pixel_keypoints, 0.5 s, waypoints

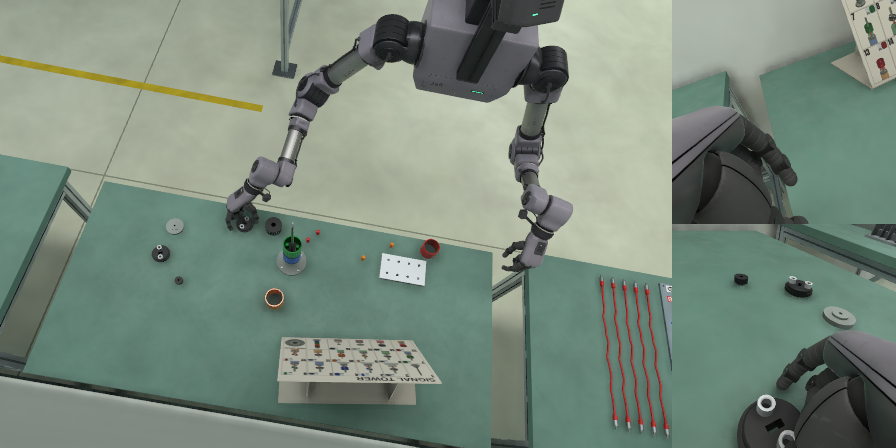R -321 -4 1550, 3 70 71, -97 20 -16, 49, tips 16 2 124, 24 90 126, 5 43 74, -11 40 66, -27 38 59. L 543 118 1430, -39 32 86, 6 -92 38, 14, tips 15 -26 125, 22 -67 126, 5 -43 74, -11 -40 66, -27 -37 59. Base. Camera 1452, 10 -40 -91

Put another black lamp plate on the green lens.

R400455493412493491401497494t501531497i497471496m500500495r500500495l500500497 L697539500668544501669564499t500500500i500500500m500500500r500500500l500500500 B500500500
